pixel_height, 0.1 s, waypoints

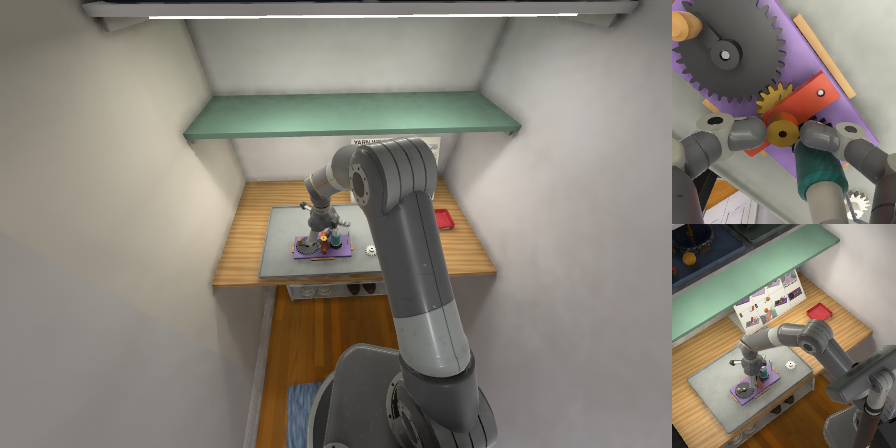R -49 723 548, 0 100 0, 64 0 77, 25, tips 0 -26 158, 30 122 160, 0 23 160, -30 120 161. Base. Camera 787, 0 75 66, 100 0 0

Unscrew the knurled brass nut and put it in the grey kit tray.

R323238062500448500482t500508496i500488510m500491496r500490507 B501500500
